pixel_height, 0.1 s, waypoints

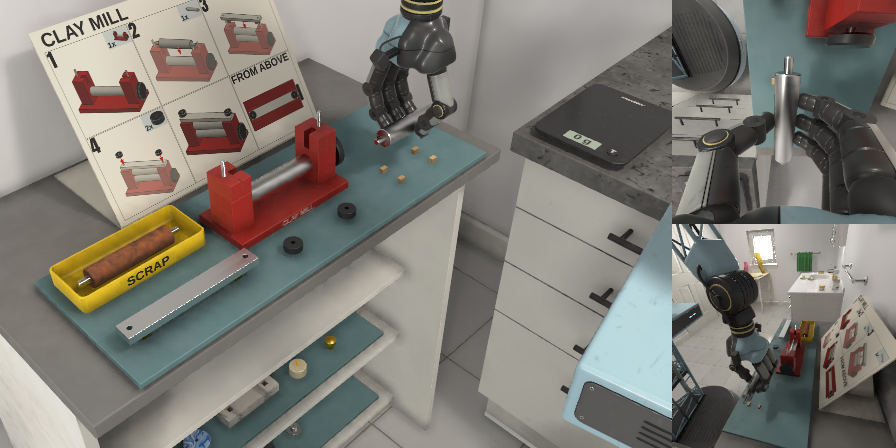R 125 632 1033, 0 100 0, -71 0 70, 23, tips 0 -23 174, 30 24 177, 0 24 178, -30 24 177. Camera 736, 1 63 77, 100 -1 0

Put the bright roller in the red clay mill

R407091158500499500485t500527488i500485495m500482494r500484495
